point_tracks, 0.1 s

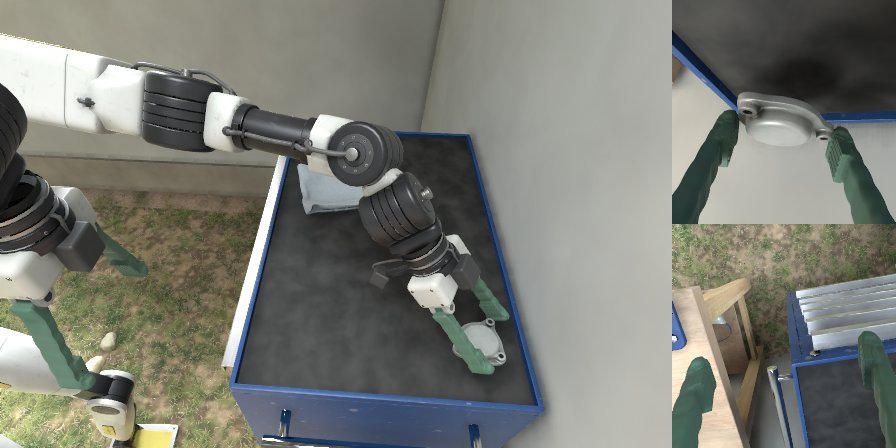R -262 108 446, 0 67 74, 7 -74 67, 124. L 223 167 574, 59 74 33, 48 -65 59, 78. Camera 599, 0 -67 -74
0: (49.3, 252.4, 0.357)
1: (72.7, 380.7, 0.397)
2: (132.5, 266.1, 0.494)
10: (446.1, 279.6, 0.535)
11: (494.4, 310.2, 0.603)
12: (477.4, 364.6, 0.545)

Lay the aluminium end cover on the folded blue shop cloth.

0: (49.3, 252.3, 0.357)
1: (72.8, 380.5, 0.397)
2: (132.5, 266.0, 0.494)
10: (436.6, 267.4, 0.545)
11: (484.2, 301.8, 0.610)
12: (468.6, 347.6, 0.559)
